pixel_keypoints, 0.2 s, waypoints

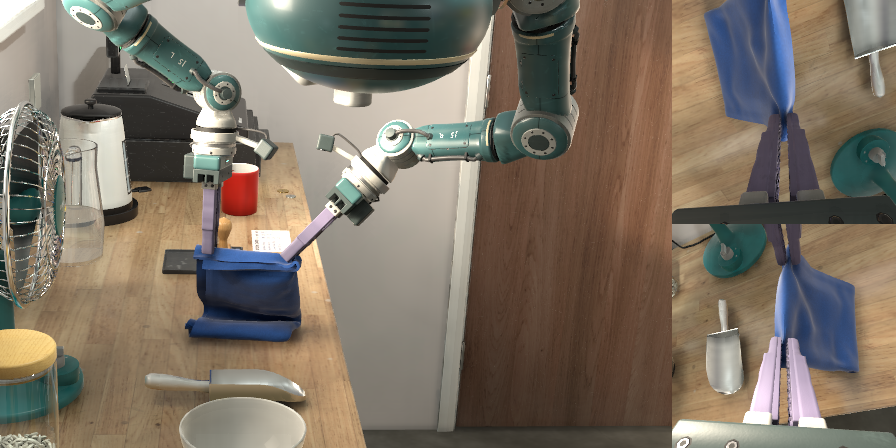R -67 43 1589, -71 70 7, 14 5 99, 6. L -188 31 1603, -7 98 19, -15 18 -97, 6. Camera 697, 5 -95 -31

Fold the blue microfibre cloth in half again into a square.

R516418503459502495460505491 L381372495375494492379492489
